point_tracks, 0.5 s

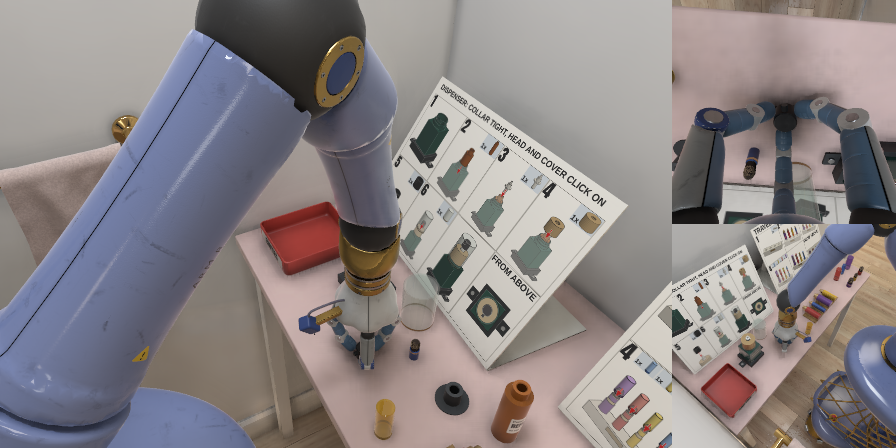R 42 188 747, 0 77 64, -2 -64 77, 23, tips 0 -18 144, 18 10 145, -18 10 145. Base. Camera 641, -1 -77 -64
0: (365.6, 294.2, 0.670)
1: (363.7, 360.4, 0.730)
2: (362.0, 336.4, 0.764)
3: (0.000, -0.018, 0.144)
4: (0.018, 0.010, 0.145)
5: (-0.018, 0.010, 0.145)
base: (0.000, 0.000, 0.000)

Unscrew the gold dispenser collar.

0: (365.6, 294.2, 0.670)
1: (364.6, 373.4, 0.714)
2: (361.2, 325.1, 0.781)
3: (0.000, -0.041, 0.146)
4: (0.036, 0.021, 0.146)
5: (-0.036, 0.021, 0.146)
